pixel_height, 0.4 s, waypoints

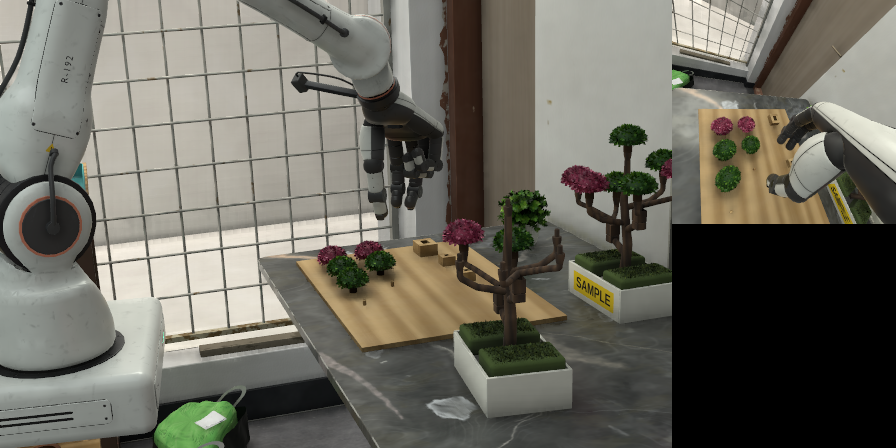R 71 389 1501, -1 100 -4, 48 4 87, 60, tips 22 26 177, 34 107 178, 9 107 178, -14 57 94, -31 56 85. Base. Camera 544, -1 27 96, 100 6 0

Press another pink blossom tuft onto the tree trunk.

R366227075504502499500t500500500i500499500m500500500r500500500l500500500 B500500500
